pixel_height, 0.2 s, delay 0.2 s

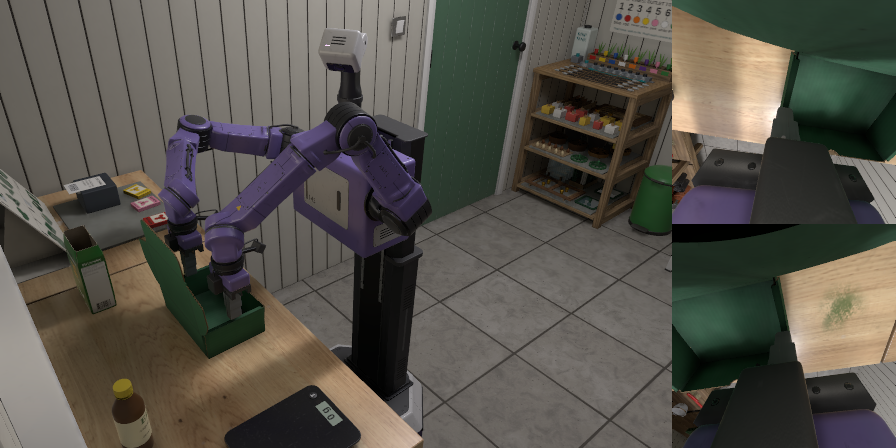R -364 816 1113, -1 100 1, -62 -1 79, 0. L -224 805 940, 0 100 0, -63 0 78, 0. Base. Camera 904, 0 52 85, 100 -1 0

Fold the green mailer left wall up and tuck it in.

R190272079500500499501 L234318079500500500501 B500500500
